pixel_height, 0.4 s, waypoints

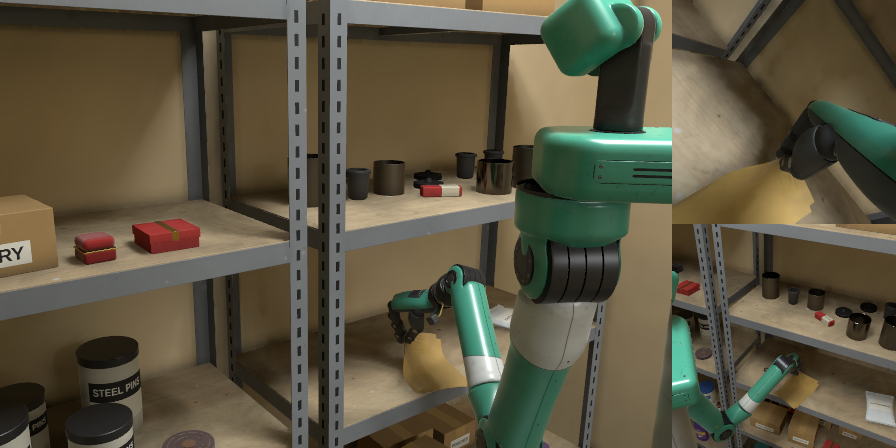R 174 642 1461, -2 93 36, -75 -25 62, 0, tips 15 50 152, 28 64 155, 6 69 153. Camera 723, 0 24 97, 100 -1 0

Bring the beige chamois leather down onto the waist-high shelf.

R383342043489498493500t509526490i501478491m500496498
